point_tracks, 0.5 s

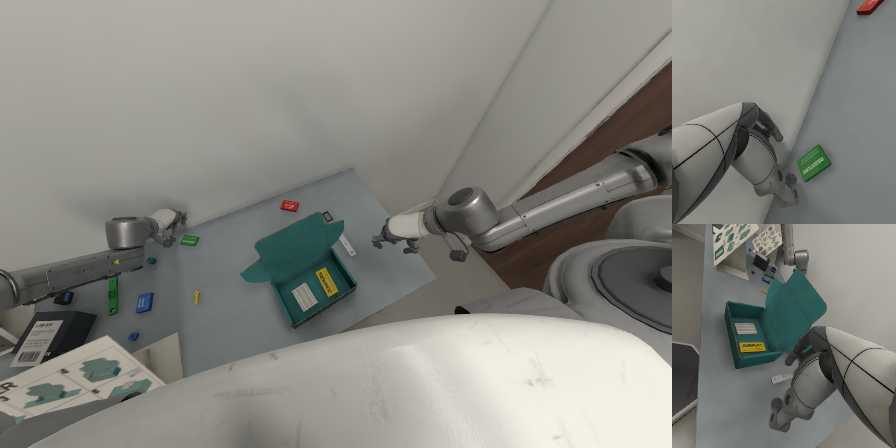R 158 71 635, 0 53 85, -97 -21 13, 36, tips 13 15 126, 16 87 128, 7 47 80, -11 44 71. L -576 28 838, -23 47 85, -12 85 -50, 35, tips 14 -15 126, 16 -87 127, 7 -47 80, -11 -44 72. Base. Head -13 58. Camera 798, 0 -53 -85
0: (402.6, 225.9, 0.534)
1: (401.9, 250.6, 0.632)
2: (381.7, 246.1, 0.639)
3: (0.013, 0.015, 0.126)
4: (0.016, 0.087, 0.128)
5: (0.007, 0.047, 0.080)
6: (-0.011, 0.044, 0.071)
10: (165.1, 214.2, 0.736)
11: (174.6, 237.2, 0.824)
12: (181.6, 224.2, 0.852)
13: (0.014, -0.015, 0.126)
14: (0.016, -0.087, 0.127)
15: (0.007, -0.047, 0.080)
16: (-0.011, -0.044, 0.072)
base: (0.000, 0.000, 0.000)
head: (-0.234, 1.008)

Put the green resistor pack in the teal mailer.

3: (0.014, 0.015, 0.126)
4: (0.017, 0.086, 0.127)
5: (0.007, 0.047, 0.081)
10: (176.2, 224.4, 0.787)
11: (183.8, 244.9, 0.875)
12: (190.4, 232.3, 0.903)
15: (0.007, -0.047, 0.081)
